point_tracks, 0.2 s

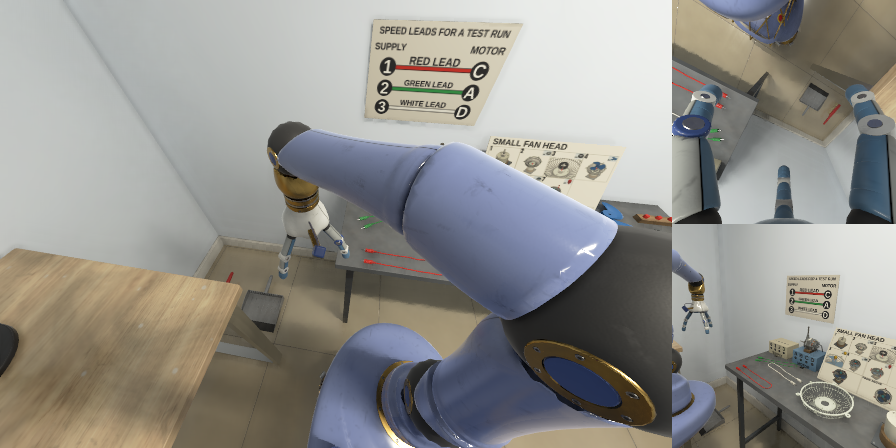R -59 56 512, 0 64 76, -99 -13 11, 142, tips 0 -82 147, 71 41 147, -71 41 147. Base. Camera 1463, 0 -64 -76
0: (303.4, 211.4, 0.421)
1: (344.2, 252.3, 0.504)
2: (275.2, 242.5, 0.521)
3: (0.000, -0.082, 0.147)
4: (0.071, 0.041, 0.147)
5: (-0.071, 0.041, 0.147)
base: (0.000, 0.000, 0.000)

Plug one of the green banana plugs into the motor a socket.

0: (304.4, 218.2, 0.435)
1: (343.9, 256.8, 0.518)
2: (276.7, 247.2, 0.536)
base: (0.000, 0.000, 0.001)
